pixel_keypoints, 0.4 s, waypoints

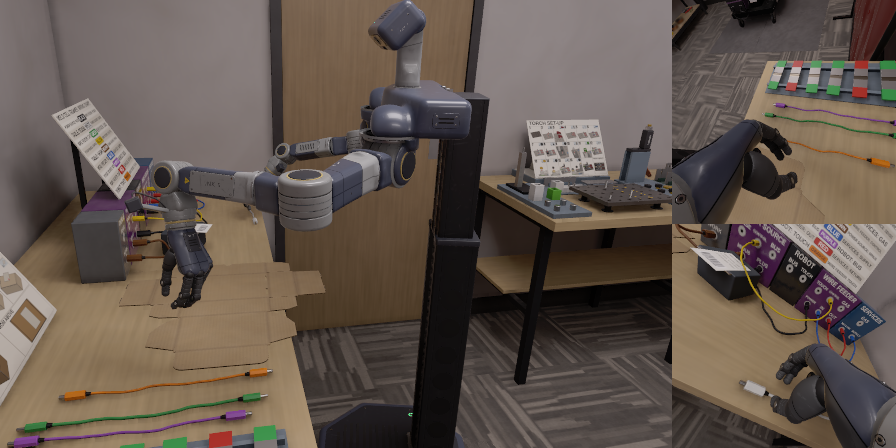R -314 -67 1918, -8 96 27, -98 -3 -18, 24, tips 15 27 125, 23 66 126, 7 67 125, -10 40 66, -21 40 59. L -327 144 996, -41 84 35, -74 -53 40, 24, tips 15 -27 125, 24 -67 125, 6 -67 125, -10 -40 66, -21 -39 59. Base. Camera 667, 2 -94 -35

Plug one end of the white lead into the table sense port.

R419440495423486495414485496t500500500i500501500m500500500r500500499l500500499 L355532500329595501345617499t500500500i500500500m500500499r500500500l500500500 B500500500
